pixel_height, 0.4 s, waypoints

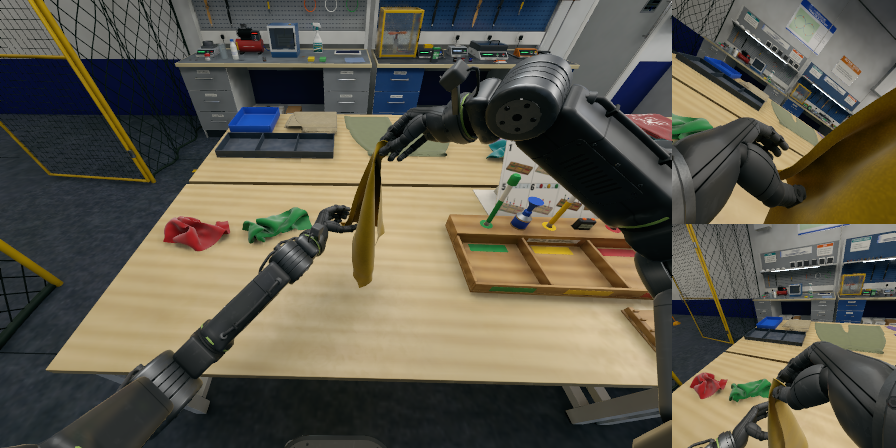R 85 213 397, -71 71 1, 2 0 100, 0, tips 13 37 104, 18 46 105, 3 45 104, -11 40 102, -23 42 92. L 37 435 452, 91 21 35, 36 0 -93, 47, tips 12 -9 104, 18 -69 105, 3 -69 105, -11 -70 102, -23 -72 92. Base. Head 0 45. Camera 636, 0 71 70, 100 0 0

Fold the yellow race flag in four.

R383148423t501509497i499493498m500499500r500500500l500500500 L351218199500500500501t500500500i500499500m500500500r500500500l500500500 B500500500
